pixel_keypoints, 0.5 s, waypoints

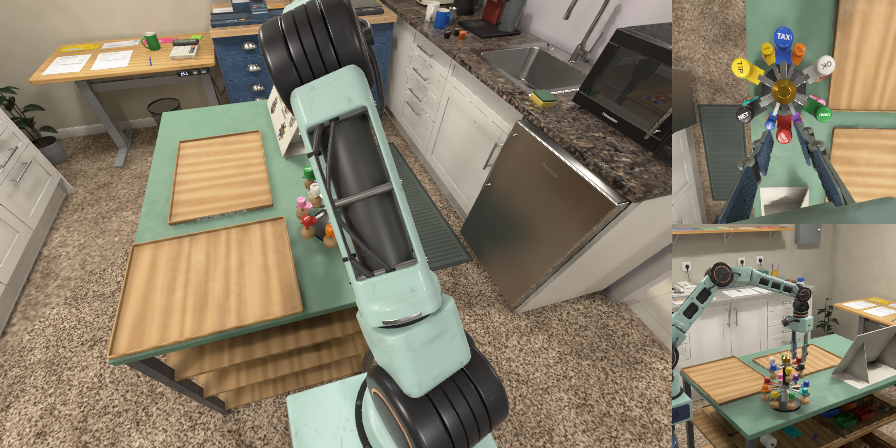R -23 -186 790, 0 64 77, -86 39 -33, 40. Base. Head -15 50. Camera 703, 0 -64 -77

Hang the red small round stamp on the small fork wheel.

R489318474502378479479390475 B500500500 E505497
